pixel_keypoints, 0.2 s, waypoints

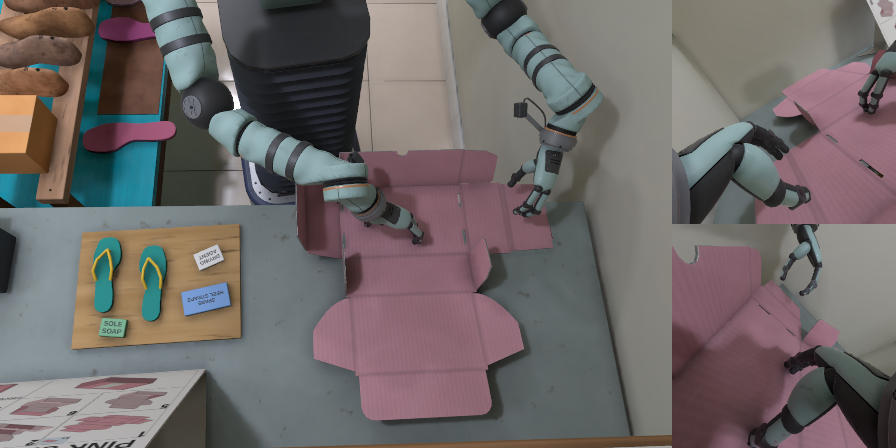R 108 12 1029, -3 38 93, 96 25 -8, 81, tips 13 -8 102, 18 89 104, 3 90 105. L 346 -53 1009, -37 47 80, -6 -87 49, 48, tips 13 -9 105, 17 -70 106, 3 -69 105. Base. Camera 981, 4 -34 -94

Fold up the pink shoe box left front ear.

R562475510528501508577520510t500502501i500500500m501501501 L713387515679426517682465518t500500500i500500500m500500500 B500500500
